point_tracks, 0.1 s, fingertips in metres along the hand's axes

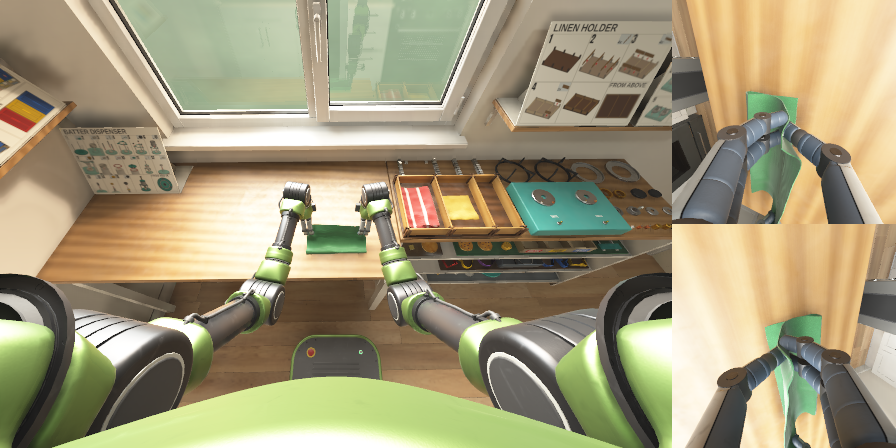R 110 30 928, -8 77 63, -1 63 -77, 0, tips 0 -3 146, 12 4 146, -12 5 147. L -109 29 930, 8 77 63, 0 -63 77, 0, tips 0 3 146, 12 -5 147, -12 -4 146. Base. Head 0 58. Camera 1646, 0 -53 -85
0: (366.4, 206.5, 0.852)
1: (361.3, 228.6, 0.936)
2: (361.7, 231.8, 0.920)
3 thumb: (0.000, -0.003, 0.146)
4 index: (0.012, 0.004, 0.146)
5 middle: (-0.012, 0.005, 0.147)
10: (303.9, 206.2, 0.854)
11: (308.9, 228.4, 0.938)
12: (308.4, 231.5, 0.922)
13 thumb: (0.000, 0.003, 0.146)
14 index: (0.012, -0.005, 0.147)
15 middle: (-0.012, -0.004, 0.146)
base: (0.000, 0.000, 0.000)
head: (-0.001, 1.013)

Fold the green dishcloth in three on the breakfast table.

0: (366.0, 203.7, 0.875)
1: (361.2, 226.6, 0.954)
2: (361.6, 229.4, 0.938)
3 thumb: (0.000, 0.027, 0.125)
4 index: (0.012, -0.019, 0.133)
5 middle: (-0.012, -0.020, 0.133)
10: (304.7, 203.7, 0.877)
11: (309.4, 226.5, 0.955)
12: (308.9, 229.4, 0.939)
13 thumb: (0.000, -0.027, 0.124)
14 index: (0.012, 0.020, 0.132)
15 middle: (-0.012, 0.019, 0.133)
